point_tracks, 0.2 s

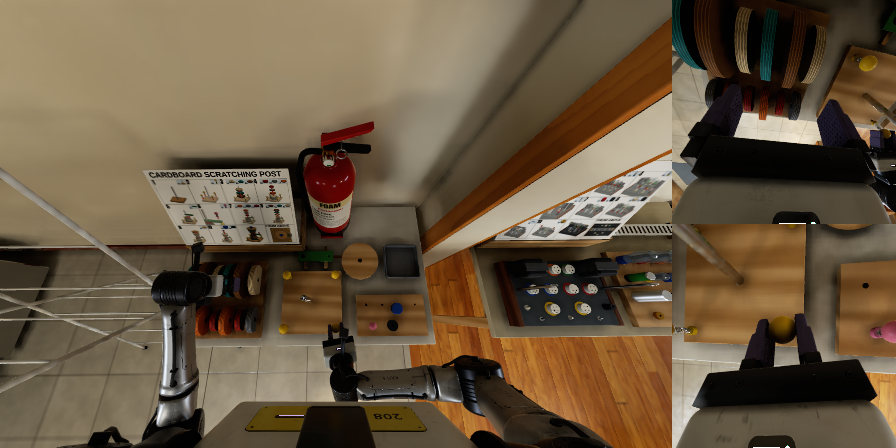R 1 352 742, -13 -42 90, 99 -15 8, 28. L -347 179 663, -1 23 97, 100 -1 1, 94. Base. Head 0 69. Camera 872, 0 -36 -93
0: (340.9, 364.9, 0.634)
1: (328.1, 330.5, 0.740)
2: (342.3, 327.8, 0.744)
10: (193.1, 285.4, 0.546)
11: (237.2, 283.4, 0.664)
12: (198.5, 283.9, 0.663)
base: (0.000, 0.000, 0.000)
head: (0.001, 1.201)

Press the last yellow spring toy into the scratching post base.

0: (340.8, 364.4, 0.636)
1: (332.2, 329.4, 0.744)
2: (338.2, 328.2, 0.745)
